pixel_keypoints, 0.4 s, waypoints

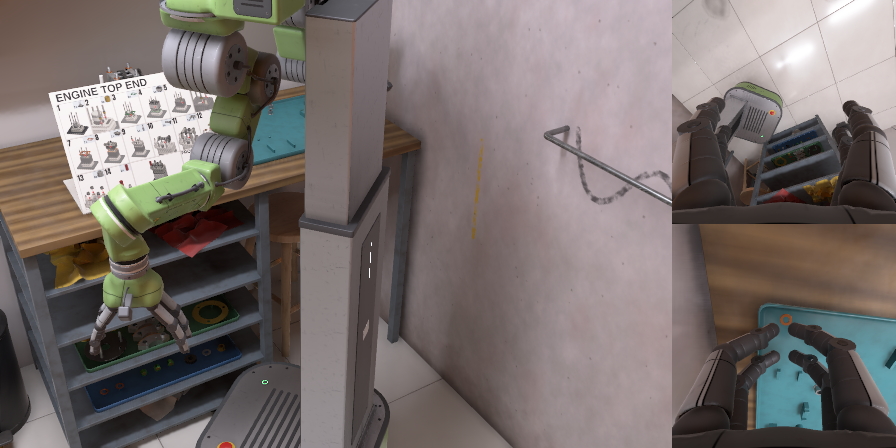R 96 -323 2236, -3 85 53, -76 33 -56, 9, tips 18 -12 146, 18 13 147, -18 13 147, -18 -13 146. L -332 197 1262, -3 84 54, -100 1 -6, 126, tips 18 74 147, 18 -74 147, -18 -74 147, -18 74 147. Base. Camera 1782, 2 -84 -54

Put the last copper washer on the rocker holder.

R532289503534342505525347502i500500500m500500500 L297587500263672500349670500 B500500500
